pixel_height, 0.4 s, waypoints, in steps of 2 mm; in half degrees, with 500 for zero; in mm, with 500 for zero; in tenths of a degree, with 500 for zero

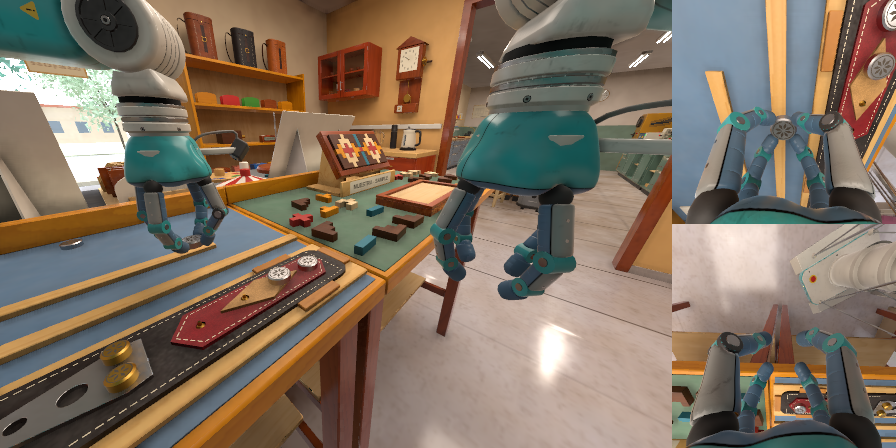R 138 114 175, 0 100 0, -100 0 -8, 40, tips 0 -27 123, 27 0 123, 0 27 123, -27 0 123. L -194 130 268, 0 100 0, 100 0 5, 25, tips 0 20 123, 21 0 123, 0 -19 123, -18 0 123. Base. Camera 1059, 0 38 92, 100 0 0

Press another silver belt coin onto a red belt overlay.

R486265472500500500501t500500501i500500500m500501500r500500500 L228259462500500500485t500498499i497500499m501504498r503500499 B500500500
